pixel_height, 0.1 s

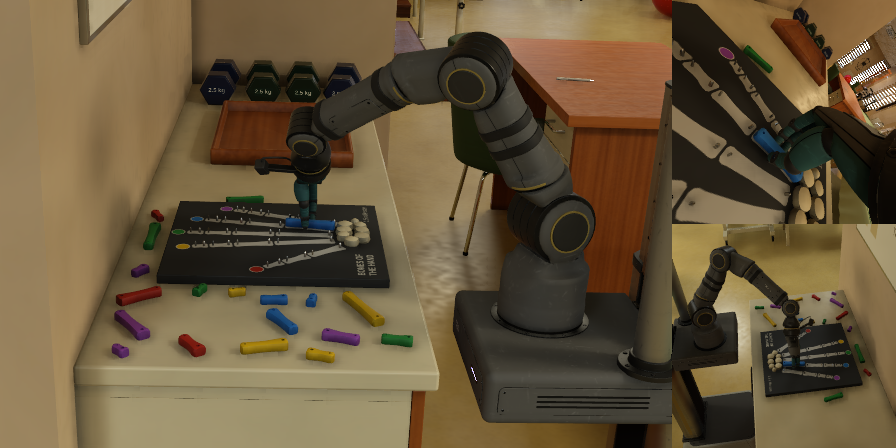R -28 628 1679, 2 100 0, 7 0 100, 10, tips 14 27 104, 19 50 105, 4 49 105. Base. Camera 658, 1 35 94, 100 -4 0

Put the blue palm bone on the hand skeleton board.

R306220027500500500490t501519493i499487495m500492496 B500500500
